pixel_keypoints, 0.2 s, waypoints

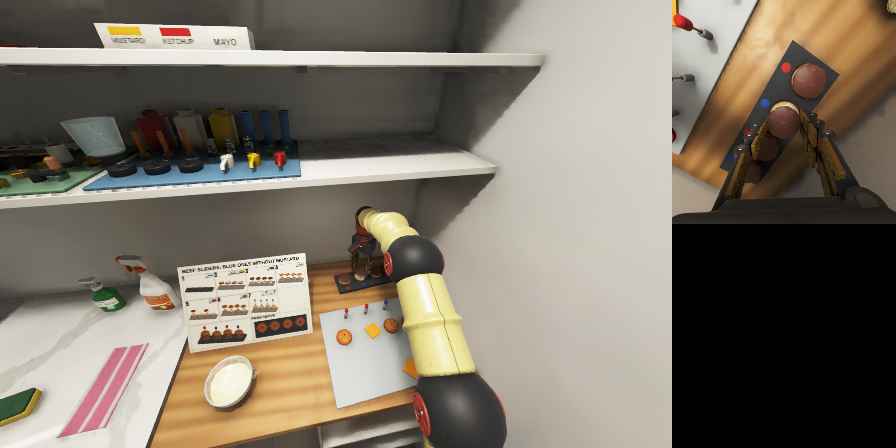R 114 201 1004, 0 82 57, -78 -36 52, 52. Base. Camera 807, 0 -82 -57

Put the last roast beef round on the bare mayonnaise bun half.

R526539510529573513519564506 B500499500
